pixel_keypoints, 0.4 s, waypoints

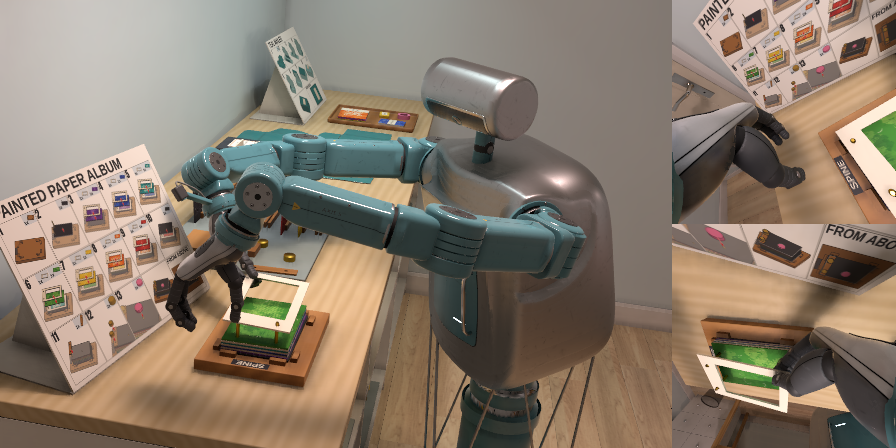R -148 91 1482, 62 51 -60, -17 83 53, 0, tips 15 42 123, 21 52 125, 5 53 125. L -185 139 1271, 12 93 36, 99 -12 -3, 50, tips 15 -14 124, 21 -79 125, 4 -79 125. Base. Camera 717, 9 -93 -35

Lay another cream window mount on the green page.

R379526501416571500415588502t506535480i497475487m500487492 L362527500397634500354641500t500500500i500500500m500500500
